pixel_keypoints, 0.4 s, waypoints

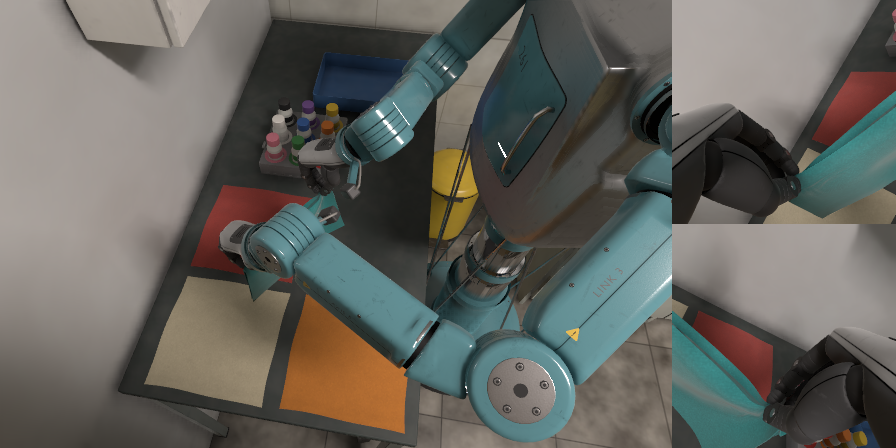R -27 -66 791, 1 54 84, -83 -46 31, 0, tips 16 41 123, 20 54 124, 3 49 124. L -134 66 706, 1 54 84, 83 46 -30, 2, tips 15 -46 122, 20 -60 125, 4 -66 123. Base. Camera 885, 0 -54 -84

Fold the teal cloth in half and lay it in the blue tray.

R481378500t501517493i501489496m501494497 L405500501423562502415554499t502488494i500512496m500500500 B501473369
